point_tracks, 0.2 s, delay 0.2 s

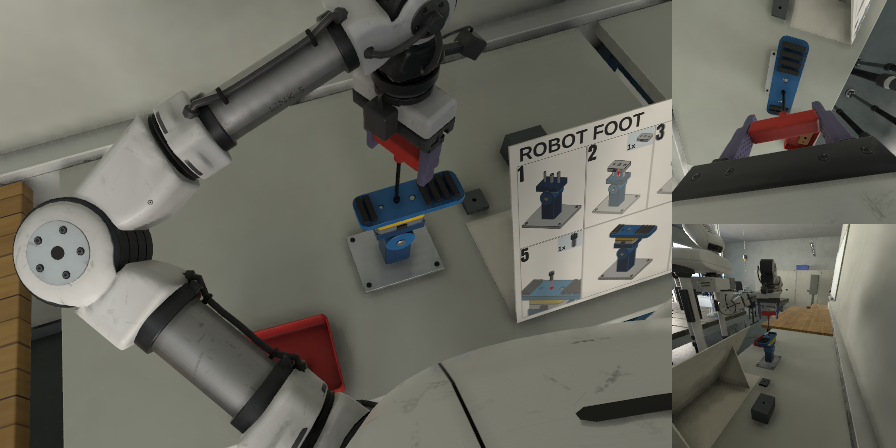R 79 -86 632, 7 50 86, 69 60 -41, 75. Base. Camera 785, -8 -50 -86
0: (402.6, 83.4, 0.528)
1: (371.0, 134.4, 0.651)
2: (427.2, 176.1, 0.612)
base: (0.000, 0.000, 0.000)

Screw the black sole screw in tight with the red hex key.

0: (400.4, 86.0, 0.535)
1: (400.1, 130.0, 0.659)
2: (394.2, 183.8, 0.617)
